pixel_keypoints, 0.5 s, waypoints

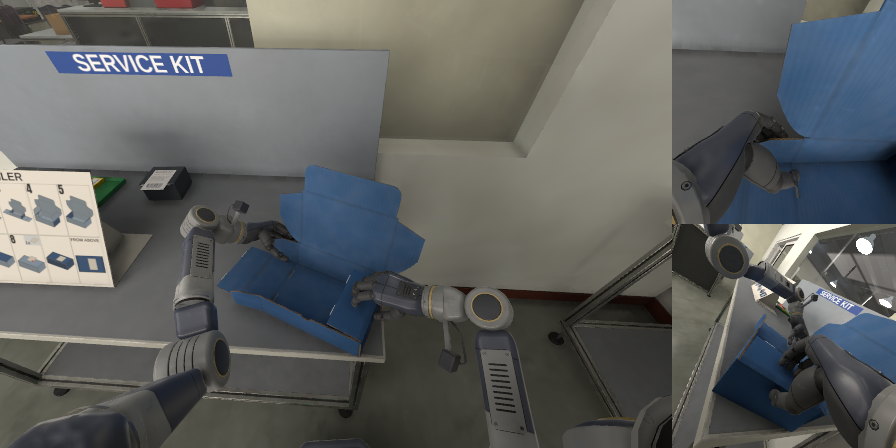R 70 184 585, -41 49 77, -81 -59 -6, 40, tips 15 20 124, 21 75 125, 4 76 125, -12 69 121, -28 71 110. L -131 72 748, 69 68 25, -25 54 -80, 50, tips 15 -14 124, 21 -79 125, 4 -79 125, -12 -80 122, -27 -82 109. Base. Camera 1475, 0 -71 -71

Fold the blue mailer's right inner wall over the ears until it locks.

R562601510541636507521615509t500501500i500498500m500498500r500500500l500500500 L420489497450540511455526483t500486500i500514500m500514500r500514500l500515500 B500499500
